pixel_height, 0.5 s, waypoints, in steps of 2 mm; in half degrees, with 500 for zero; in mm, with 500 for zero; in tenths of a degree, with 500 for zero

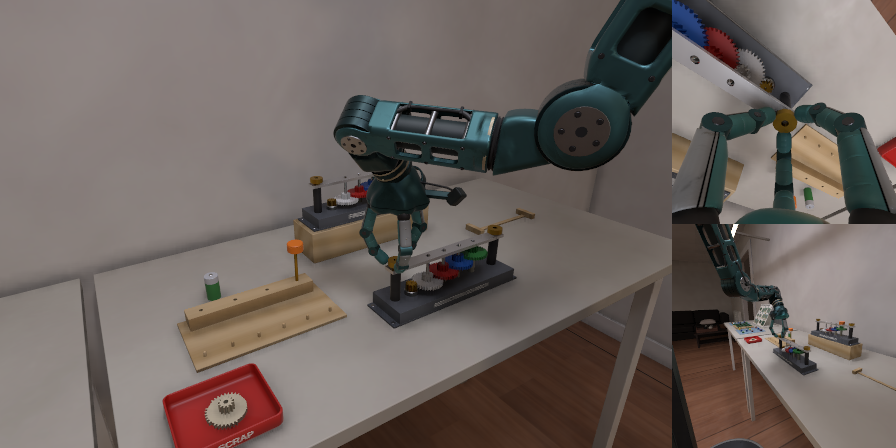R 89 352 656, 0 100 0, -80 1 -61, 25, tips 0 -20 151, 19 11 152, -17 10 151. Base. Camera 1257, -1 40 92, 100 3 0

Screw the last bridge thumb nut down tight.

R395258452499462501501t500500499i500501500m500500499 B500500500
